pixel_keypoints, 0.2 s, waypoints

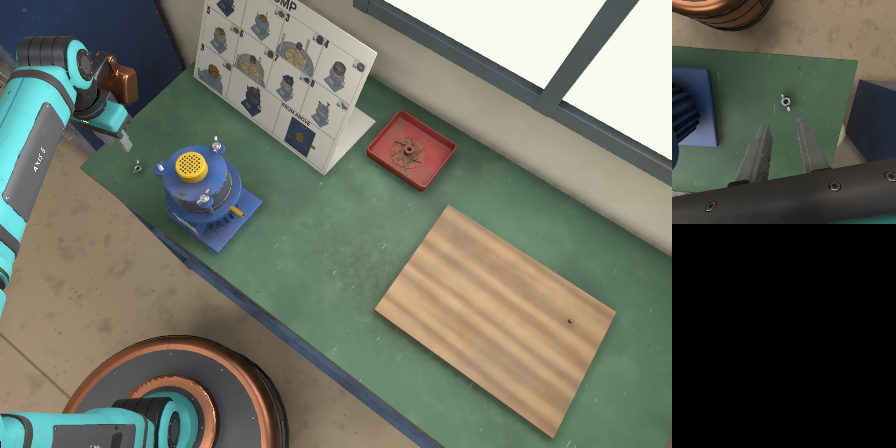R -439 -164 915, -2 37 93, -95 -31 10, 28. Camera 922, 2 -37 -93

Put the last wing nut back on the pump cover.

R268350567304401561282396557
